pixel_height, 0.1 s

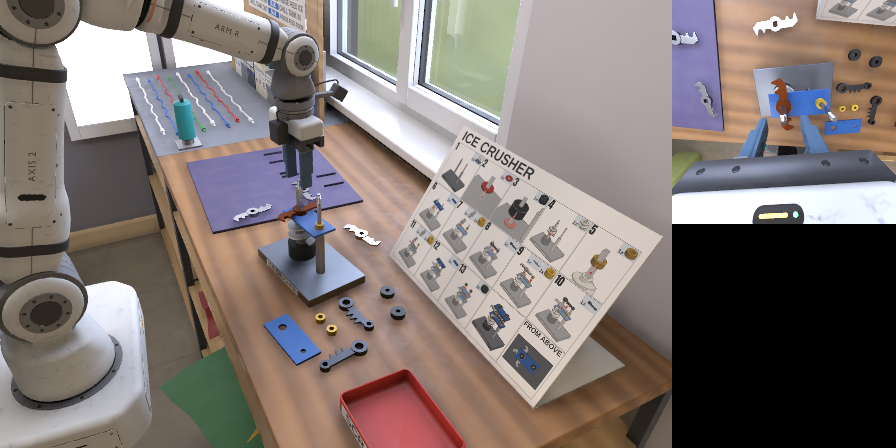R -71 442 851, 0 100 0, 57 0 -82, 43. Camera 643, 0 54 84, 100 0 0

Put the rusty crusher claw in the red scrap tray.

R298190168
